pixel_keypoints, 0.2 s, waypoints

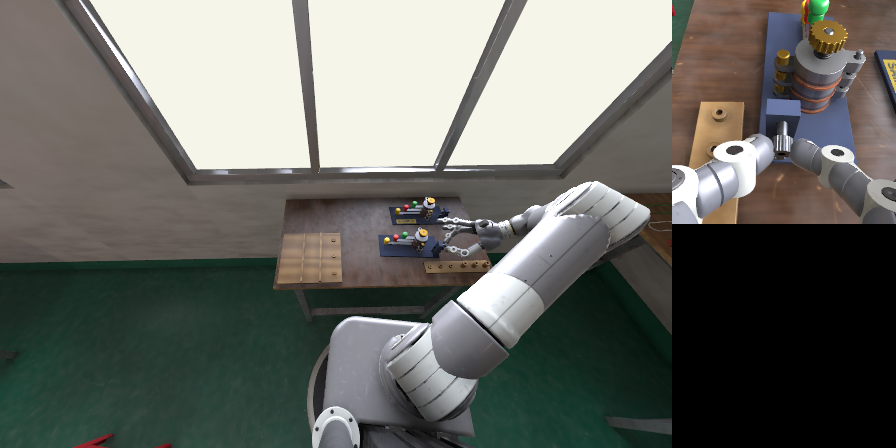R 448 81 884, -77 32 55, 5 -83 56, 10, tips 0 -19 175, 30 98 175, 0 14 176, -30 98 175. Base. Camera 1596, 0 -59 -81

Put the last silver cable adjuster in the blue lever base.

R645515500611532504610526496t500513495i500500500m500480491r500500500 B500500500
